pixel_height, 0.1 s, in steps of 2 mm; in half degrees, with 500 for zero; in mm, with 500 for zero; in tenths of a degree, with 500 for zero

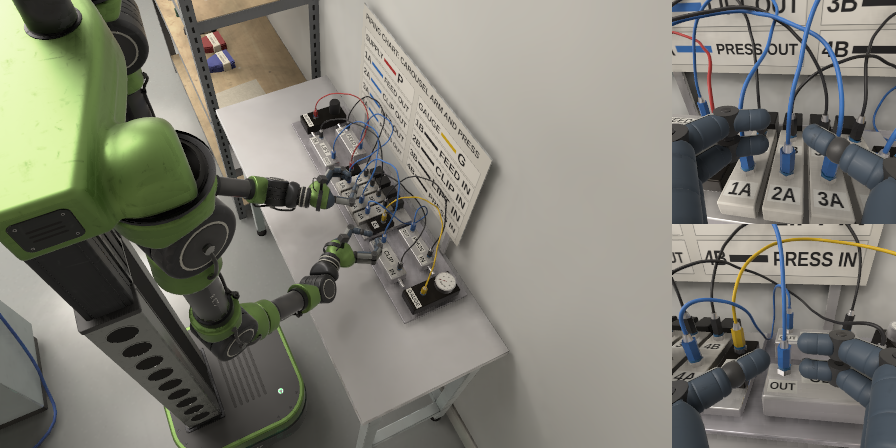R 116 1215 739, 87 9 49, 50 -10 -86, 21, tips 0 -19 130, 12 19 130, -12 19 130. L 57 1199 926, 84 6 53, 52 10 -85, 25, tips 0 23 131, 12 -19 130, -12 -19 130. Base. Camera 2105, 0 84 54, 100 0 0

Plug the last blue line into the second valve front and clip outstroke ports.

R362241455496498507499t500499500i500500500m500500500 L335172464507509487496t500497498i500500500m500500500 B500500500
